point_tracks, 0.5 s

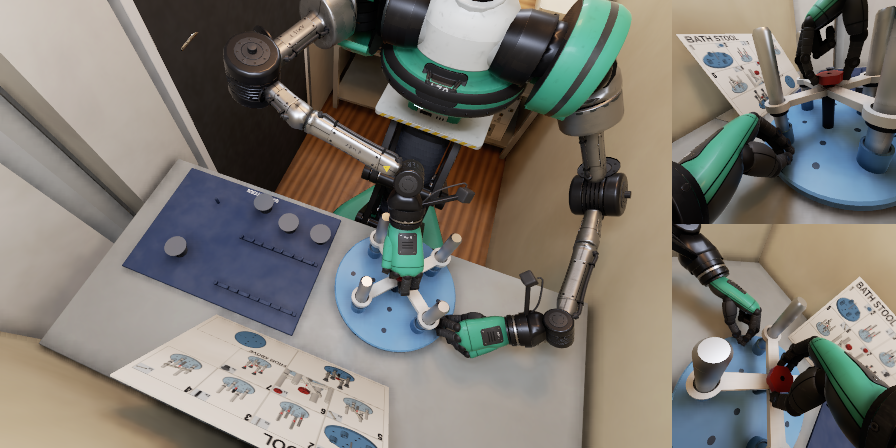R 143 102 705, 1 45 89, -1 89 -45, 37, tips 14 20 124, 23 72 126, 6 71 125, -11 43 56, -22 42 51. L 236 216 755, -46 6 89, 86 -22 46, 0, tips 16 -45 123, 23 -51 125, 6 -48 123, -10 -43 56, -22 -42 51. Base. Camera 804, 2 -45 -89
0: (414.7, 249.8, 0.597)
1: (402.1, 258.8, 0.717)
2: (404.5, 284.6, 0.692)
3: (0.014, 0.020, 0.124)
4: (0.023, 0.072, 0.126)
5: (0.006, 0.071, 0.125)
6: (-0.011, 0.043, 0.056)
7: (-0.022, 0.042, 0.051)
10: (485.5, 331.3, 0.649)
11: (443.0, 317.6, 0.760)
12: (436.6, 320.7, 0.751)
13: (0.016, -0.045, 0.123)
14: (0.023, -0.051, 0.125)
15: (0.006, -0.048, 0.123)
16: (-0.010, -0.043, 0.056)
17: (-0.022, -0.042, 0.051)
base: (0.000, 0.000, 0.000)

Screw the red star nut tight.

0: (415.1, 250.0, 0.598)
1: (411.5, 266.9, 0.710)
2: (395.4, 276.7, 0.701)
3: (0.018, 0.033, 0.121)
4: (0.022, 0.064, 0.123)
5: (0.006, 0.065, 0.123)
10: (484.3, 331.9, 0.655)
11: (442.6, 317.9, 0.766)
12: (436.2, 321.0, 0.757)
13: (0.018, -0.060, 0.116)
14: (0.021, -0.042, 0.121)
15: (0.005, -0.042, 0.121)
16: (-0.010, -0.042, 0.056)
17: (-0.021, -0.041, 0.051)
